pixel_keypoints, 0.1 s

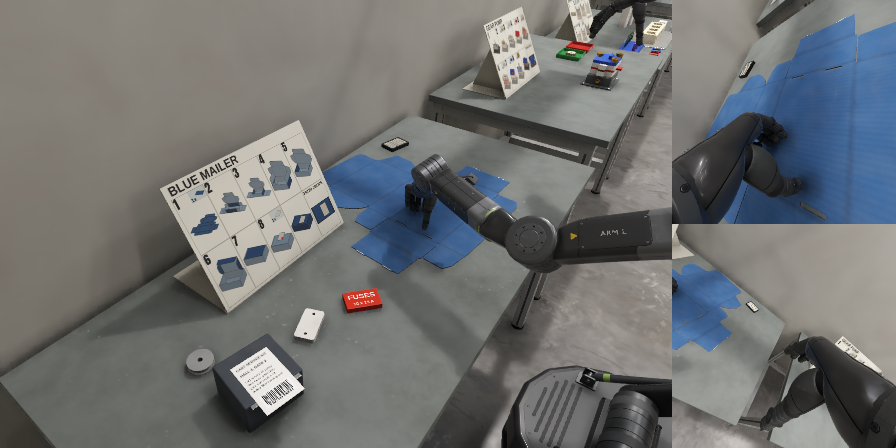R 761 -507 1271, -1 80 60, -79 -37 48, 96, tips 15 -12 123, 21 106 124, 4 106 125, -13 107 122, -28 104 102. L 242 -22 1291, 0 81 59, -5 59 -81, 65, tips 15 -7 124, 22 -87 125, 4 -87 125, -12 -88 122, -27 -88 110. Base. Camera 1550, 1 -80 -60

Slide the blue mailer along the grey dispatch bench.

R794150500 L591434502587502505584478500t500500500i500499499m500500501r500501500l500498500 B500500500
